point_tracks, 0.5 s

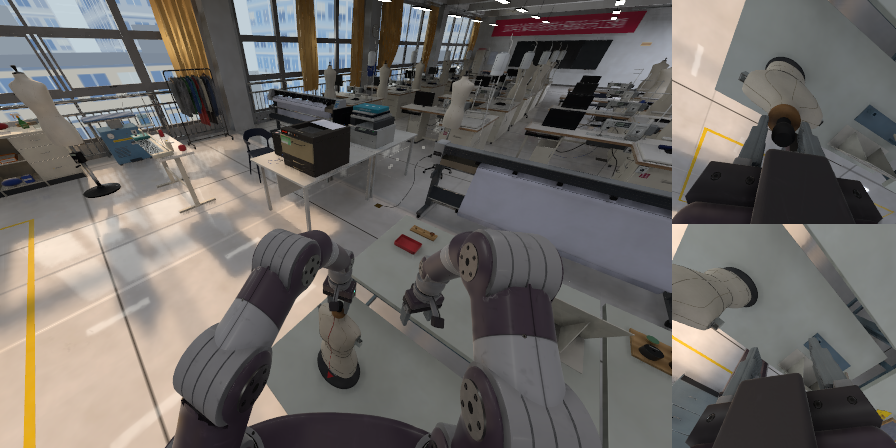R 246 289 694, 0 79 61, 98 -12 15, 68. L 10 276 755, -1 79 61, 93 23 -29, 43. Base. Camera 1176, 0 -79 -61
0: (424.0, 293.2, 0.620)
1: (401.2, 318.9, 0.687)
2: (427.6, 313.8, 0.701)
10: (338.7, 282.3, 0.682)
11: (347.0, 308.0, 0.746)
12: (329.5, 301.6, 0.764)
base: (0.000, 0.000, 0.000)

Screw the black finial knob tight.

0: (424.0, 293.2, 0.620)
1: (401.2, 318.9, 0.688)
2: (427.6, 313.8, 0.701)
10: (339.0, 282.5, 0.682)
11: (347.6, 304.3, 0.757)
12: (328.9, 305.4, 0.754)
